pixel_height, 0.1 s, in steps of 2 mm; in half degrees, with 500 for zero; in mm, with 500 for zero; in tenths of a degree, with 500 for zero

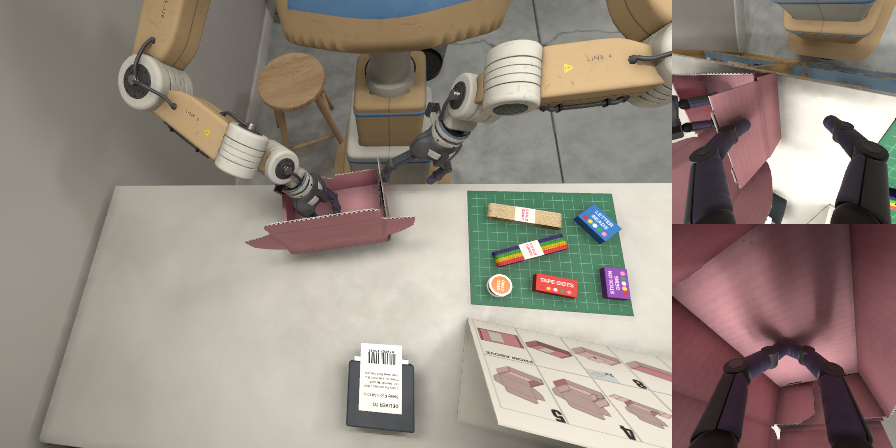R -116 755 289, 32 94 -13, 38 0 93, 0, tips 0 -3 144, 0 6 145. L 55 672 340, -39 92 -6, 91 40 8, 86, tips 0 55 146, 0 -48 147. Base. Camera 1573, -14 93 34, 99 15 0

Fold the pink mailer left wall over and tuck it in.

R334218406500500500500t500528480i500458468 L402177453499500501484t500492500i500511500
